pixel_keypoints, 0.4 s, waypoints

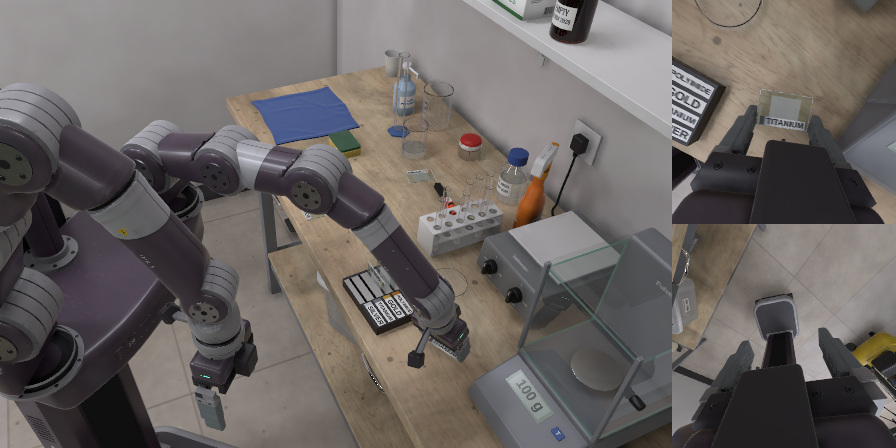R -158 251 900, 0 74 67, -31 63 -71, 94. L 216 234 1187, 26 51 82, 73 45 -51, 74. Base. Camera 1004, 0 -74 -67

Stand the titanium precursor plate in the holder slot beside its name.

R385674500410702500377797500 L601617477626672481591637477 B500500500
